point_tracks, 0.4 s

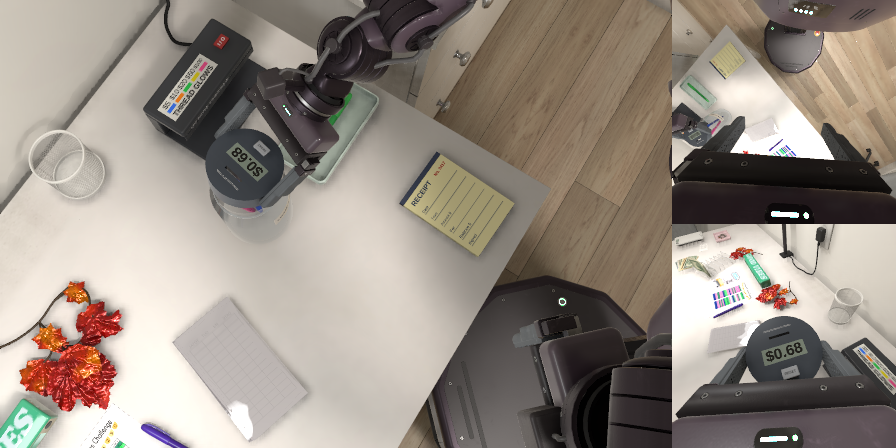R -113 -75 855, -64 57 51, -56 -81 20, 98. L 167 149 519, 0 23 97, 21 95 -23, 110. Camera 1774, 0 -23 -97
0: (305.1, 101.9, 0.794)
1: (271.8, 200.8, 0.843)
2: (222.7, 128.3, 0.866)
10: (611.2, 423.5, 0.403)
11: (574.4, 502.0, 0.504)
12: (526.6, 332.0, 0.534)

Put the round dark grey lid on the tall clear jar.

0: (307.1, 109.5, 0.819)
1: (272.6, 202.1, 0.870)
2: (228.8, 137.3, 0.891)
10: (611.6, 423.6, 0.403)
11: (574.5, 501.9, 0.504)
12: (526.7, 332.0, 0.534)
